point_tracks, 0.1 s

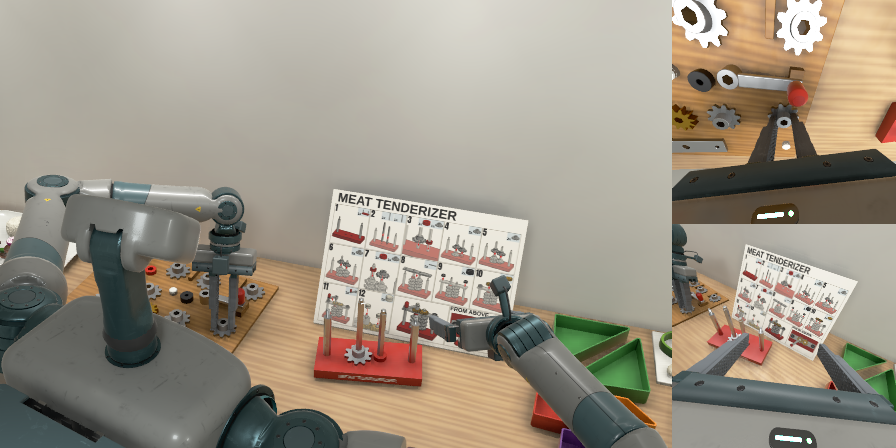R 246 174 1422, -15 -2 99, 99 -8 15, 128. L -244 213 1690, -6 97 25, 99 8 -7, 25. Base. Camera 1169, 2 -82 -57
0: (493.4, 328.6, 1.303)
1: (430.8, 322.3, 1.411)
2: (508.8, 314.6, 1.433)
10: (223.4, 268.5, 1.660)
11: (232.3, 322.2, 1.688)
12: (211.8, 320.3, 1.691)
base: (0.000, 0.000, 0.000)

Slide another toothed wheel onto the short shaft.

0: (493.3, 328.6, 1.303)
1: (430.8, 322.3, 1.411)
2: (508.8, 314.6, 1.433)
10: (223.4, 264.8, 1.654)
11: (226.6, 318.2, 1.683)
12: (217.5, 317.4, 1.685)
